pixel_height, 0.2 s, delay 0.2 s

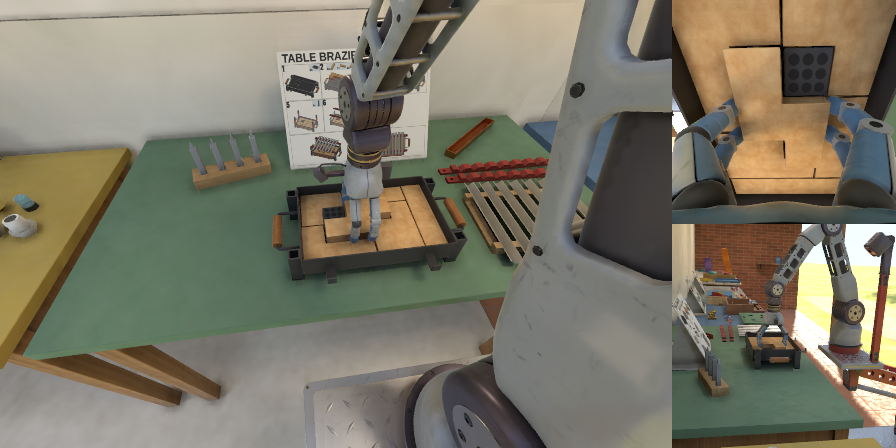R 48 432 392, 0 100 -1, -14 0 99, 92, tips 19 -54 147, 18 53 147, -18 53 147, -18 -54 147. Base. Camera 503, 0 76 65, 100 0 0

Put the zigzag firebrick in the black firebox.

R357215072500500500503t500498500i500501500m500501500r500499500 B500500500
